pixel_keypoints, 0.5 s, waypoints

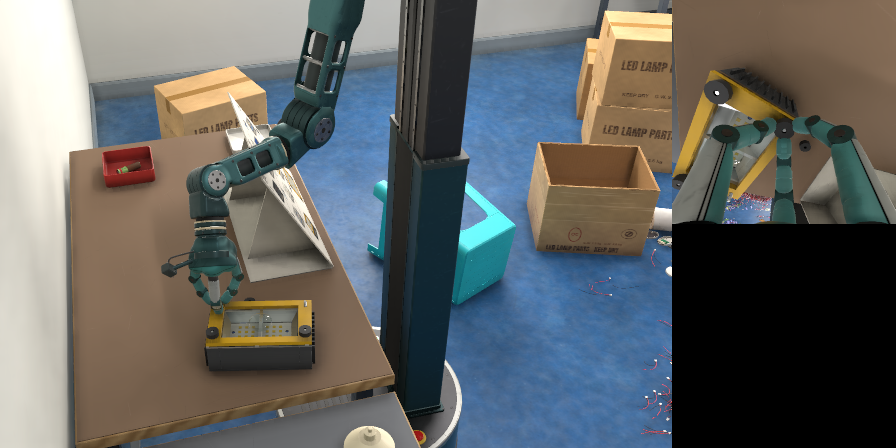R -233 151 1538, 1 81 58, -9 -58 81, 19, tips 0 -19 153, 17 10 153, -11 7 151. Base. Camera 1117, 0 -81 -58

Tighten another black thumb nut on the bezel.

R375541498388622498375602499t500493500i505503500m494504501 B500500500
